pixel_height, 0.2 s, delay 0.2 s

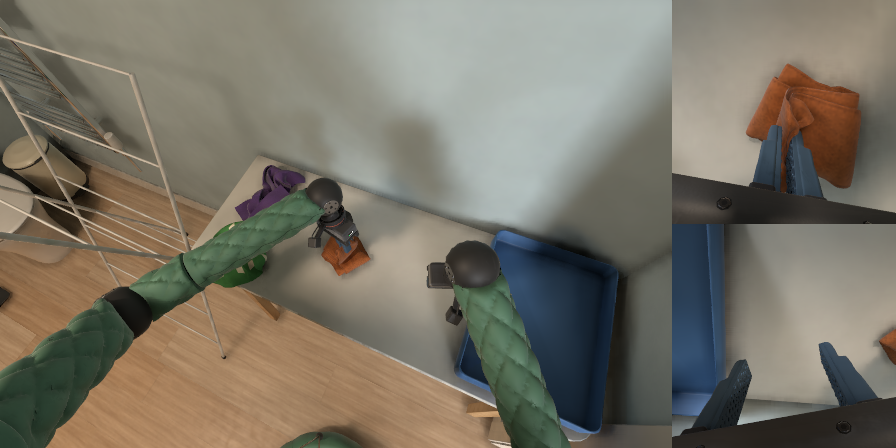R 190 787 273, 1 98 20, -100 0 5, 66. L -47 881 418, 18 97 -17, -70 25 67, 7. Base. Camera 953, -7 87 49, 100 8 0

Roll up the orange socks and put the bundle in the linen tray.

R446282166 L342245055493498492501 B500500500
